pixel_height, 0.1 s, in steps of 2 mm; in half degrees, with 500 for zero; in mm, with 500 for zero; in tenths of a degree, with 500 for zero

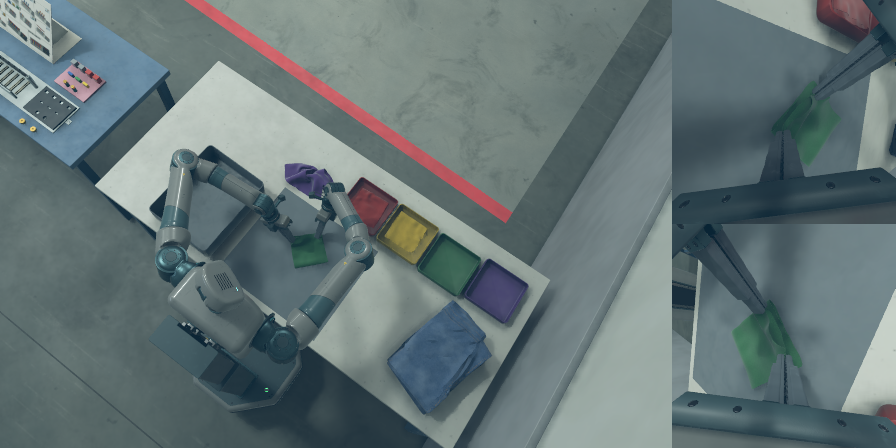R 27 2148 724, -24 86 -45, 42 51 75, 2. L -90 2148 704, 43 86 -28, 80 -50 -33, 2. Base. Camera 2976, 5 94 34, 100 -5 0

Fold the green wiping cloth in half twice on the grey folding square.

R317234414501500499498 L290238414501501501502 B500500500
